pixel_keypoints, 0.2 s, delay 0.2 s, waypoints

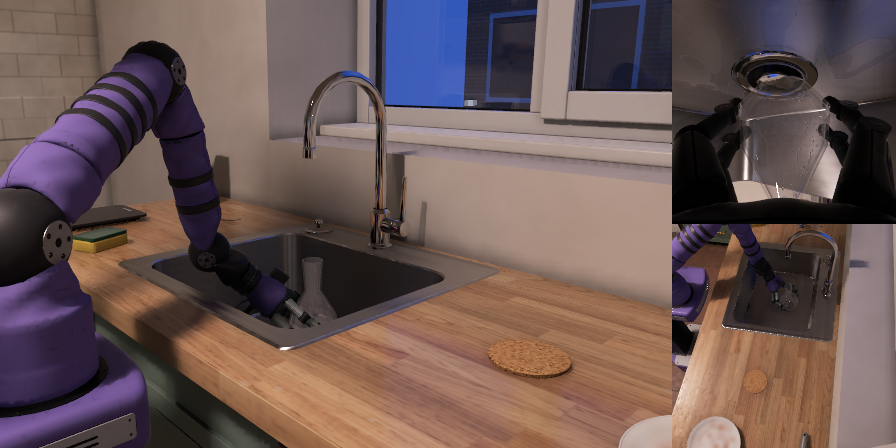R -47 203 1178, 73 61 31, -22 -22 95, 87, tips 19 -52 146, 18 51 147, -18 50 147, -18 -50 146. Camera 1250, 0 -97 -23

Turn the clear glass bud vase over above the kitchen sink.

R428604502479671508470643496t500509500i500486500m500486500r500514500
